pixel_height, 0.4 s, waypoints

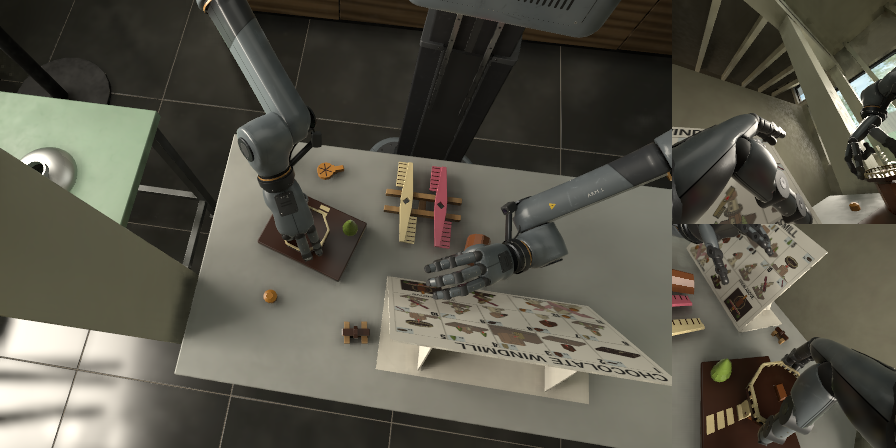R -81 855 270, 4 100 1, 30 0 -95, 88, tips 17 -6 123, 28 100 125, 6 98 125, -14 43 56. L 165 805 175, -93 34 -14, 27 89 37, 96, tips 17 13 122, 29 -106 123, 6 -107 125, -18 -107 121. Base. Camera 957, -2 95 31, 100 2 0

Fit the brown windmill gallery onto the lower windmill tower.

R305228093500500500485t502522502i499491502m500492500r500500500 L436268152m500500500 B500500500
